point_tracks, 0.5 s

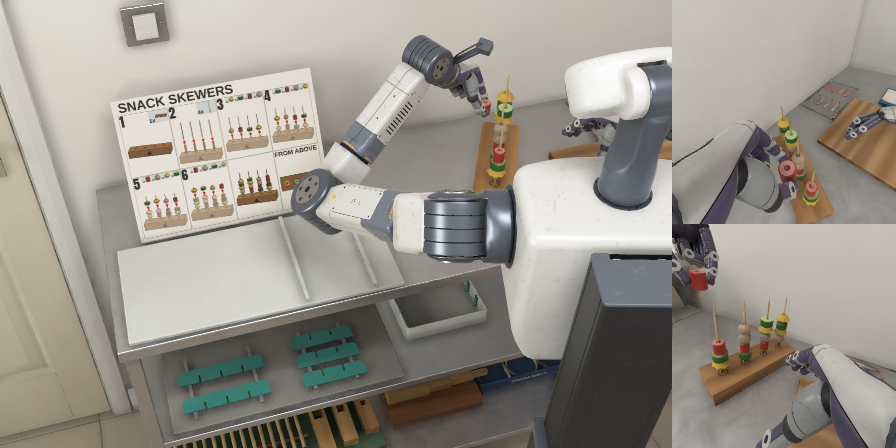R 512 -154 1747, -47 65 60, -30 -75 59, 96, tips 15 -12 123, 21 106 124, 4 106 125, -13 107 122, -28 104 102. L 299 -240 1697, 50 69 52, -21 68 -70, 10, tips 15 -29 124, 15 -64 126, 7 -45 64, -10 -41 58, -21 -41 52. Base. Camera 1261, -1 -72 -69
0: (619.3, 107.2, 1.676)
1: (594.0, 169.3, 1.713)
2: (567.7, 130.2, 1.781)
3: (0.015, -0.012, 0.123)
4: (0.021, 0.106, 0.124)
5: (0.004, 0.106, 0.125)
6: (-0.013, 0.107, 0.122)
7: (-0.028, 0.104, 0.102)
10: (457.6, 57.4, 1.635)
11: (482.1, 108.8, 1.687)
12: (483.4, 100.2, 1.708)
13: (0.015, -0.029, 0.124)
14: (0.015, -0.064, 0.126)
15: (0.007, -0.045, 0.064)
16: (-0.010, -0.041, 0.058)
17: (-0.021, -0.041, 0.052)
base: (0.000, 0.000, 0.000)

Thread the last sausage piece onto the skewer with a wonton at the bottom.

0: (619.3, 107.1, 1.675)
1: (593.9, 169.2, 1.713)
2: (567.6, 130.2, 1.781)
10: (466.3, 59.8, 1.635)
11: (490.8, 109.6, 1.690)
12: (491.6, 103.8, 1.704)
13: (0.016, -0.036, 0.122)
14: (0.016, -0.056, 0.124)
15: (0.007, -0.045, 0.065)
